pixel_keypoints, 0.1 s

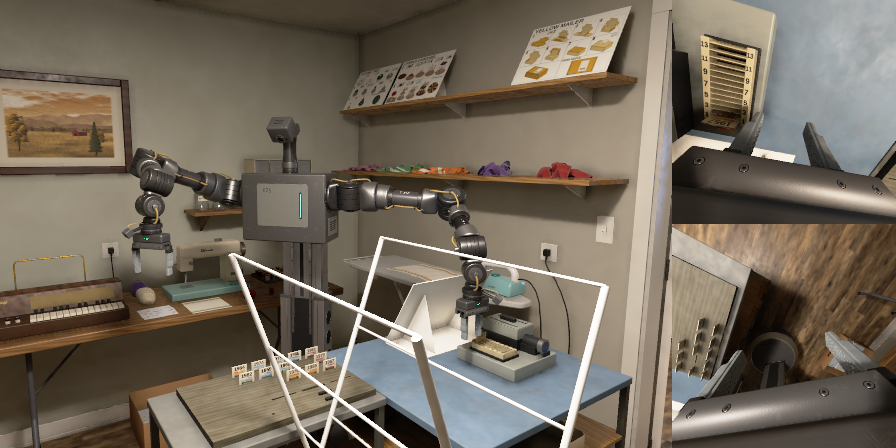R -588 149 1538, 0 99 14, -95 -4 30, 110. L 444 360 1566, 0 99 13, -82 7 -56, 56. Base. Camera 1502, 0 -99 -14

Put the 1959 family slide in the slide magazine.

R316513501335570501301565501 L624614474615672473631664474
